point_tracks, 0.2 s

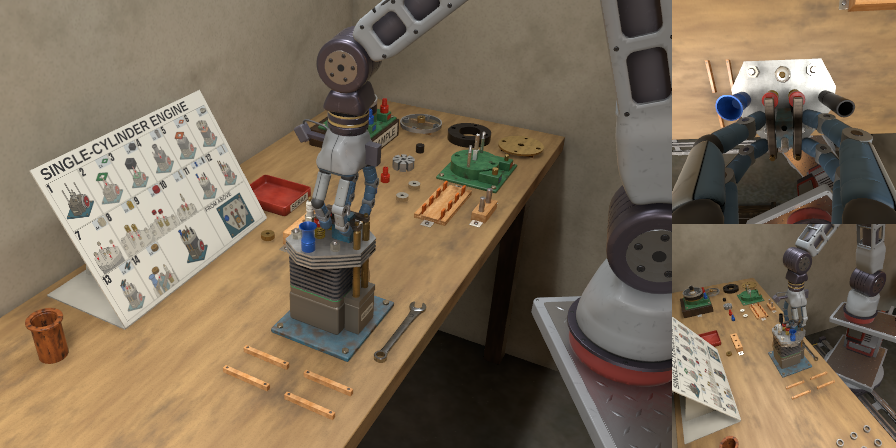R 14 -12 1078, -2 85 53, 51 -45 74, 37, tips 18 -26 146, 18 27 147, -18 27 147, -18 -26 147. Base. Camera 761, 0 -86 -52
0: (346.4, 145.3, 1.015)
1: (334.7, 223.3, 1.057)
2: (352.9, 207.3, 1.099)
3: (0.018, -0.026, 0.146)
4: (0.018, 0.027, 0.147)
5: (-0.018, 0.027, 0.147)
6: (-0.018, -0.026, 0.147)
base: (0.000, 0.000, 0.000)

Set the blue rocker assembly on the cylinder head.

0: (346.2, 145.8, 1.016)
1: (334.4, 223.8, 1.058)
2: (352.7, 207.7, 1.101)
3: (0.018, -0.027, 0.146)
4: (0.018, 0.026, 0.147)
5: (-0.018, 0.026, 0.147)
6: (-0.018, -0.025, 0.147)
